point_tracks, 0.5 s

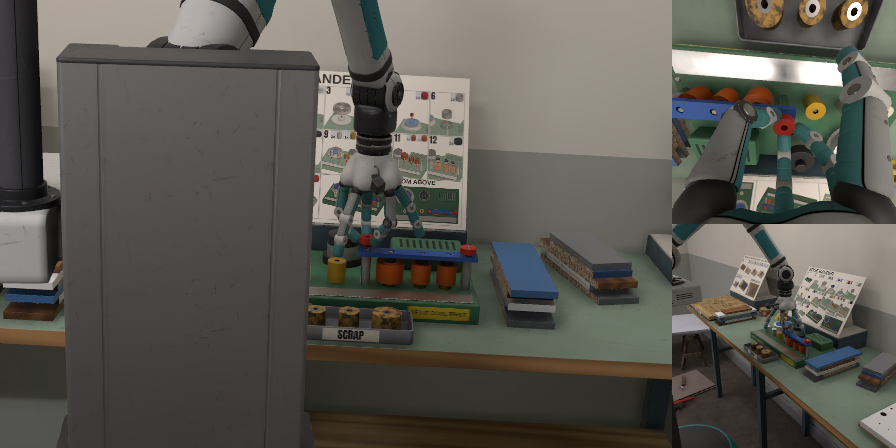R 55 21 1770, -5 95 31, -64 -27 72, 22, tips 0 -18 146, 89 -29 145, 11 16 146, -11 16 146, -93 -30 144. Base. Camera 646, 5 -95 -31
0: (371.2, 167.5, 1.733)
1: (375.0, 238.7, 1.755)
2: (358.9, 231.9, 1.785)
3: (0.000, -0.018, 0.146)
4: (0.089, -0.029, 0.145)
5: (0.011, 0.016, 0.146)
6: (-0.011, 0.016, 0.146)
7: (-0.093, -0.030, 0.144)
base: (0.000, 0.000, 0.000)

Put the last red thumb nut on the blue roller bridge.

0: (370.6, 168.7, 1.734)
1: (374.3, 236.3, 1.773)
2: (358.7, 236.3, 1.769)
3: (0.000, -0.004, 0.138)
4: (0.090, -0.029, 0.145)
5: (0.004, 0.006, 0.140)
6: (-0.004, 0.006, 0.139)
